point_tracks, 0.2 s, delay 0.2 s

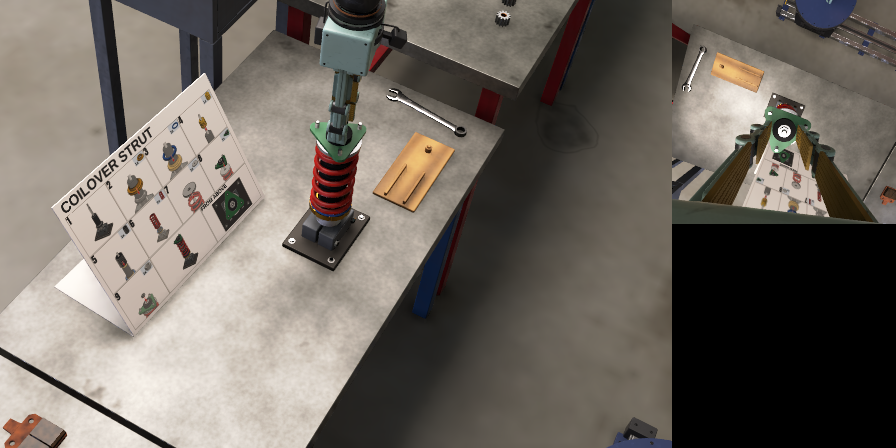R 11 -185 1701, -9 63 77, -25 74 -63, 50. Camera 1520, 9 -63 -77
0: (347.7, 68.4, 1.609)
1: (345.8, 106.0, 1.723)
2: (336.1, 132.4, 1.679)

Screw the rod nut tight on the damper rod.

0: (350.1, 47.2, 1.573)
1: (348.1, 87.0, 1.688)
2: (338.2, 113.4, 1.644)
